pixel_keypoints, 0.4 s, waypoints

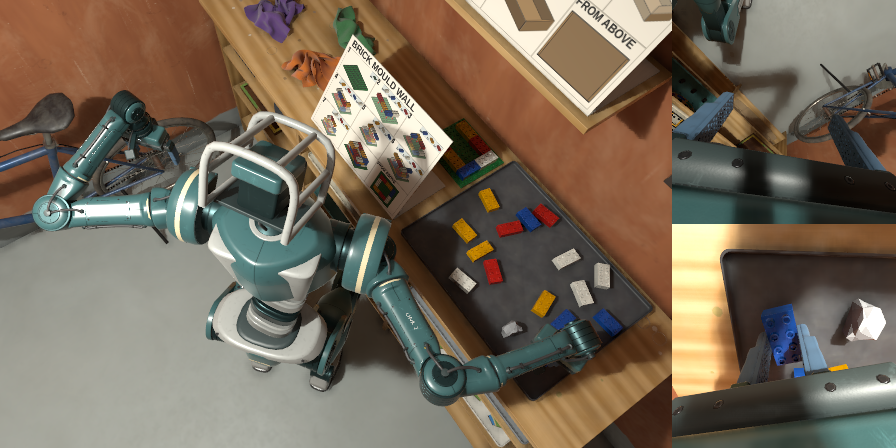R 502 319 1247, 1 42 91, -74 -60 29, 31. L -491 -190 1416, 0 42 91, -96 -27 13, 110. Base. Camera 1320, 0 -42 -91

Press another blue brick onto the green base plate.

R727631487715659489700641488 L306357500 B500500500
